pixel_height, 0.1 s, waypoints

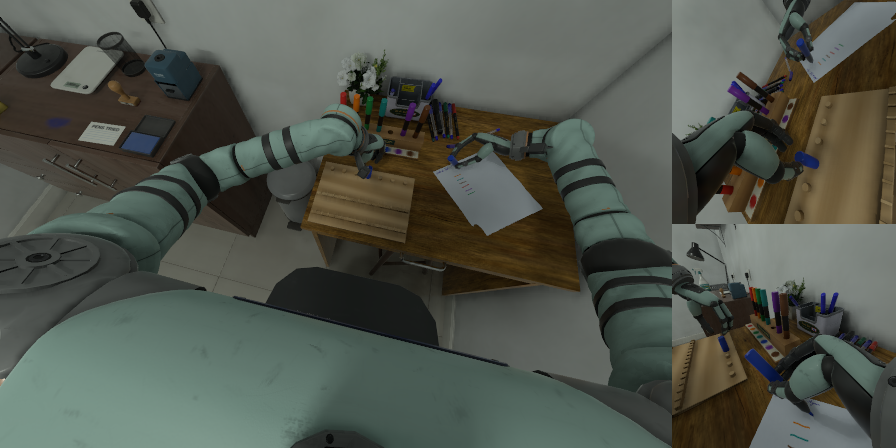R 303 508 364, -70 65 -31, -41 0 91, 10, tips 12 27 105, 17 50 105, 3 50 105. L 74 506 362, 0 100 0, -75 0 -66, 25, tips 13 -21 104, 20 -58 105, 5 -58 105. Base. Camera 577, -3 94 35, 100 3 0

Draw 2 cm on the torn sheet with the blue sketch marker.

R452163060500499500490t501512497i500494498m500496498 L369166053500500500501t500500500i500500500m500500500 B499501500
